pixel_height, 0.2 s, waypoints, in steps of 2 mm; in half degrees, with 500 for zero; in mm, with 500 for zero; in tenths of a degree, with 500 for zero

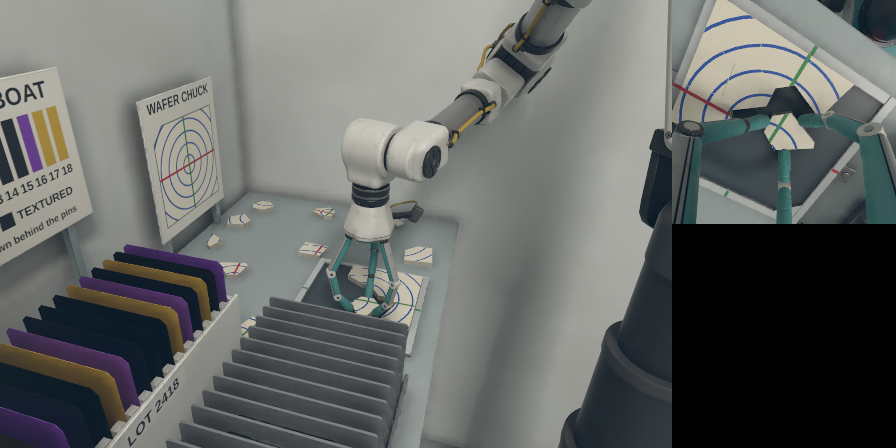R 59 520 686, 0 100 0, -28 0 -96, 39, tips 0 -25 199, 22 13 200, -24 14 199. Base. Camera 1337, 1 47 88, 100 -1 0

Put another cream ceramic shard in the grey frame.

R364302408500500500502t500500500i501501500m499501500 B500500500
